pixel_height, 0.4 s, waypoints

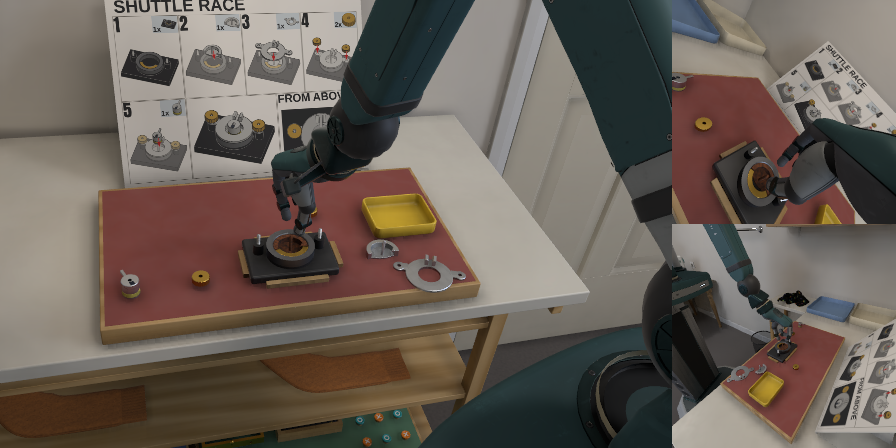R -3 587 752, 2 100 1, -53 0 85, 9, tips 15 29 124, 16 64 125, 7 43 74. Base. Camera 689, 6 62 79, 100 -9 0

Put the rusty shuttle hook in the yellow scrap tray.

R290234073500500500500t500500500i500500500m500500500 B500500500
